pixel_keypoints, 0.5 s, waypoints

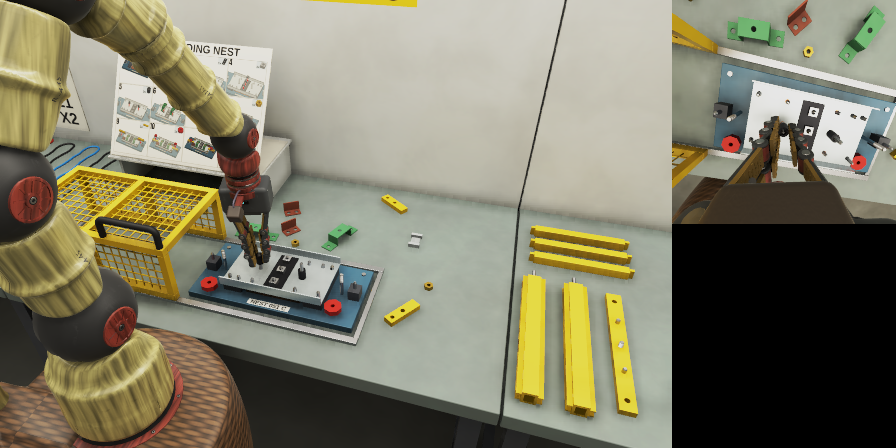R -159 61 1098, 7 78 63, 100 -2 -8, 13. Camera 1603, -2 -80 -60

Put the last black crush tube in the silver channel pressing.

R414484510418552509429552510
